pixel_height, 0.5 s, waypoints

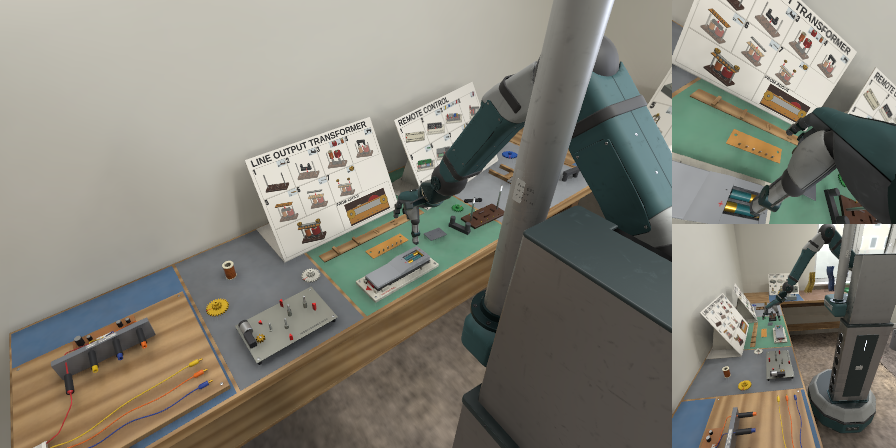R 141 682 856, -11 99 -3, -31 0 95, 72, tips 15 -12 123, 16 105 124, 7 44 74. Base. Camera 785, -4 61 79, 100 6 0

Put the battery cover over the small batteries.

R404226102500500500501t501501501i500501500m500500500 B638506556
